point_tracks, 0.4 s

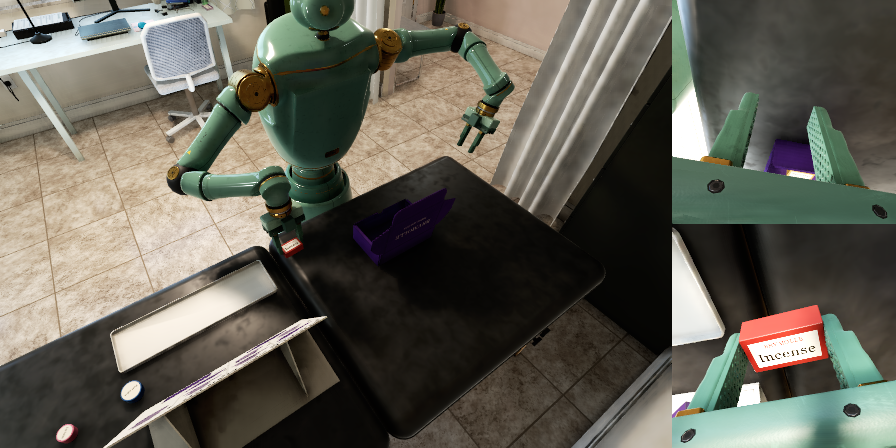R -133 59 1039, 13 78 61, 81 -44 38, 58. L 457 -274 1259, -30 77 56, 54 62 -57, 40. Base. Camera 1578, -2 -67 -74
0: (279.8, 210.2, 0.966)
1: (277.5, 249.7, 1.024)
2: (300.7, 237.3, 1.054)
10: (483.2, 112.6, 1.191)
11: (471.7, 149.3, 1.241)
12: (458.8, 140.8, 1.276)
base: (0.000, 0.000, 0.000)

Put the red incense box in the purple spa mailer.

0: (322.0, 199.7, 0.982)
1: (318.3, 238.3, 1.043)
2: (337.9, 228.4, 1.067)
10: (483.2, 112.5, 1.191)
11: (471.7, 149.2, 1.241)
12: (458.9, 140.7, 1.276)
base: (0.000, 0.000, 0.001)
